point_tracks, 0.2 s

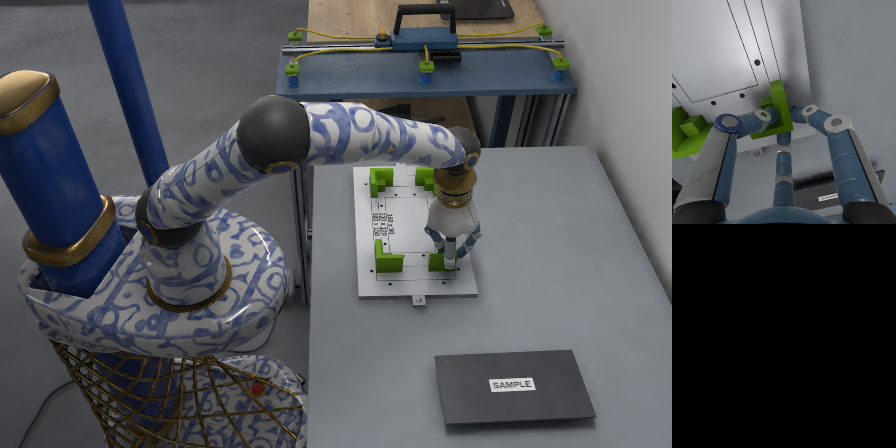R 216 57 1127, 11 69 72, 73 44 -53, 15, tips 0 -16 146, 14 8 146, -14 8 146. Base. Camera 884, -2 -70 -71
0: (452.7, 208.2, 1.041)
1: (442.8, 249.2, 1.136)
2: (458.4, 258.0, 1.118)
3: (0.000, -0.016, 0.146)
4: (0.014, 0.008, 0.146)
5: (-0.014, 0.008, 0.146)
base: (0.000, 0.000, 0.000)

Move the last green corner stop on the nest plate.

0: (452.8, 207.8, 1.041)
1: (442.2, 248.5, 1.137)
2: (459.1, 258.0, 1.116)
3: (0.000, -0.018, 0.146)
4: (0.014, 0.009, 0.146)
5: (-0.014, 0.009, 0.146)
